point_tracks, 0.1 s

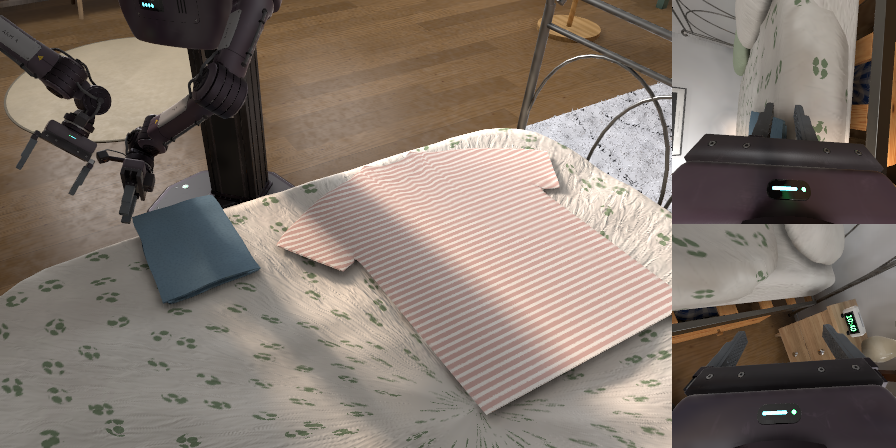R -658 -106 1338, -43 89 -17, -74 -45 -51, 110. L -490 -23 1365, -5 87 -50, -19 48 86, 29. Camera 1451, 0 -76 -65
0: (73.0, 131.3, 1.358)
1: (74.0, 190.2, 1.371)
2: (17.8, 162.4, 1.305)
10: (136.0, 170.9, 1.425)
11: (125.8, 218.4, 1.386)
12: (123.3, 208.1, 1.344)

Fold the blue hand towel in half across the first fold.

0: (73.1, 131.2, 1.358)
1: (74.0, 190.1, 1.371)
2: (17.9, 162.2, 1.305)
10: (139.8, 167.4, 1.427)
11: (130.4, 218.7, 1.406)
12: (126.4, 199.7, 1.330)
